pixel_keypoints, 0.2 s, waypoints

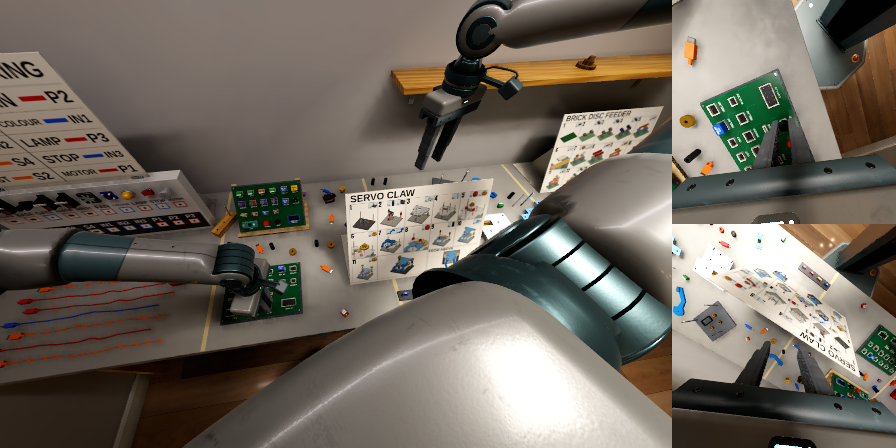R 235 -164 567, 0 58 81, -84 44 -32, 50. L -199 231 642, -1 59 81, -10 81 -58, 17. Base. Head -33 54. Camera 698, 0 -59 -81

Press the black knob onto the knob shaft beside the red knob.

R610333501601395500581410500 L419599513430625519432614504 B500500500
